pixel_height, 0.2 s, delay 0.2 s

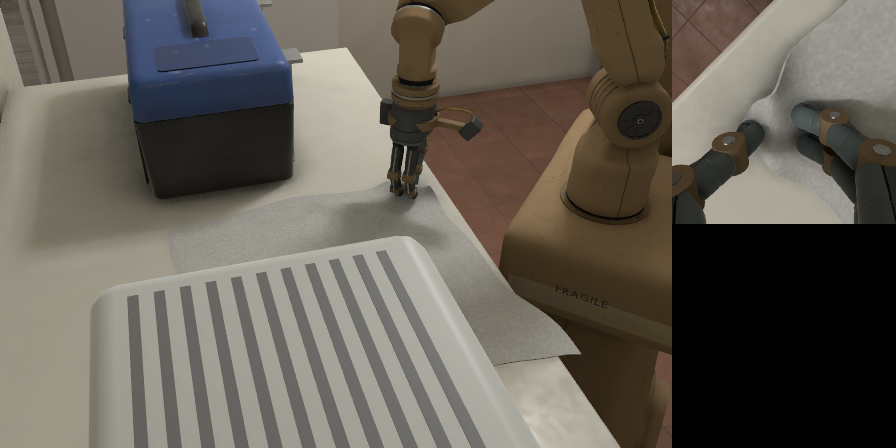R 90 552 827, -2 100 -3, -40 -4 -91, 15, tips 0 -18 122, 10 11 124, -10 13 123. Camera 567, -1 60 80, 100 2 0

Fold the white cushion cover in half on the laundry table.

R407187013499500500486t500507501i500491500m500492500
